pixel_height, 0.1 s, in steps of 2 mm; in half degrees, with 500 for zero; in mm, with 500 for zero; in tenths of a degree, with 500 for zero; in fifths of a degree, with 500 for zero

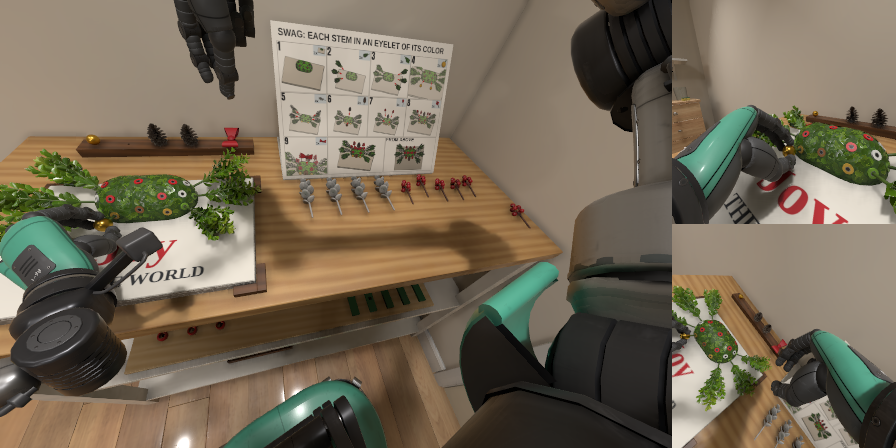R -120 107 295, -6 100 6, -62 -9 78, 21, tips 15 29 124, 24 65 125, 6 65 125, -10 40 66, -21 39 60. L -321 312 217, -24 61 75, 81 55 -19, 11, tips 15 -32 124, 24 -58 125, 6 -58 126, -10 -43 56, -22 -42 51. Base. Head -30 36. Camera 1161, 11 76 64, 99 -14 0

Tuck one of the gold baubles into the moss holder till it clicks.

R219076527500500500501t500499500i500500500m500500500r500500500l500499500 L102222424500500500489t500489497i498506498m500505498r500500500l500500500 B500500500 E500500
